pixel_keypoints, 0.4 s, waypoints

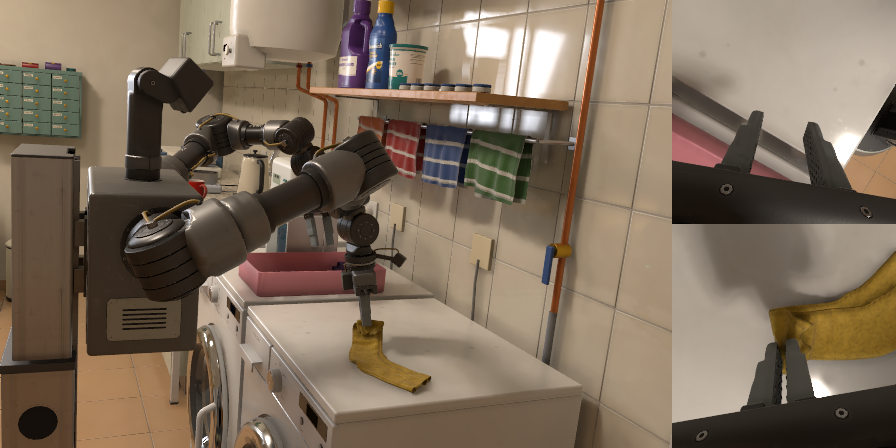R 66 211 1458, 9 98 20, 11 19 -98, 6. L -35 45 1680, 17 98 -10, -75 6 -66, 40. Base. Camera 1375, 8 -98 -18

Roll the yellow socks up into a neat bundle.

R522560513526634515528640510 L478456500 B500500500
